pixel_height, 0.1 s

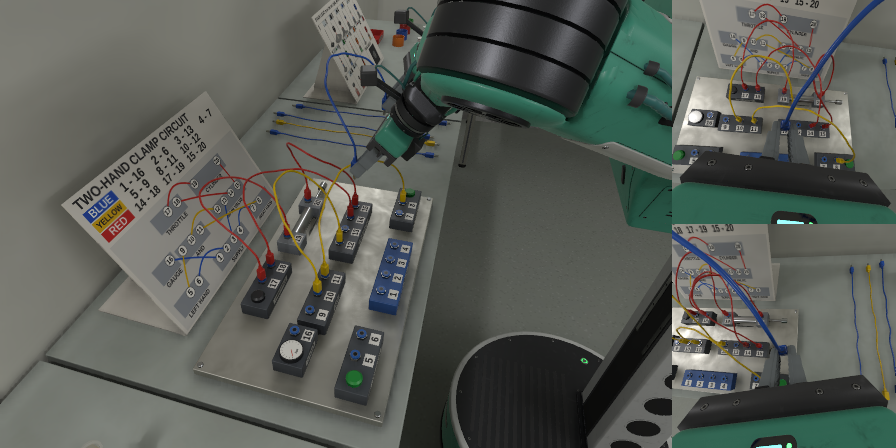R 109 429 903, -59 81 5, 8 0 100, 12. L 39 430 660, -55 81 21, 37 1 93, 12. Base. Camera 684, 0 65 76, 100 1 0

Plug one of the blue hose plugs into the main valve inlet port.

R388102255500500500488 L359166253500500500488 B474549500
